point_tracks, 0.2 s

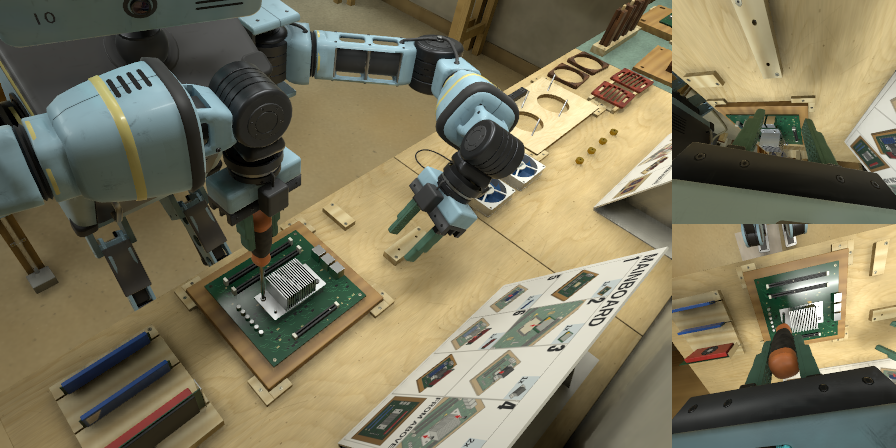R -105 13 666, -7 67 74, 71 -49 51, 29. L 117 29 826, -56 68 48, 36 72 -60, 53. Base. Camera 721, 8 -66 -75
0: (253.5, 166.6, 0.578)
1: (244.3, 241.6, 0.654)
2: (272.3, 223.9, 0.679)
10: (451.2, 190.2, 0.769)
11: (413.2, 256.1, 0.804)
12: (394.4, 224.7, 0.847)
base: (0.000, 0.000, 0.000)

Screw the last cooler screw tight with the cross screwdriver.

0: (253.7, 168.7, 0.580)
1: (252.9, 237.8, 0.663)
2: (264.4, 230.6, 0.674)
10: (451.3, 190.4, 0.769)
11: (413.3, 256.2, 0.804)
12: (394.5, 224.8, 0.847)
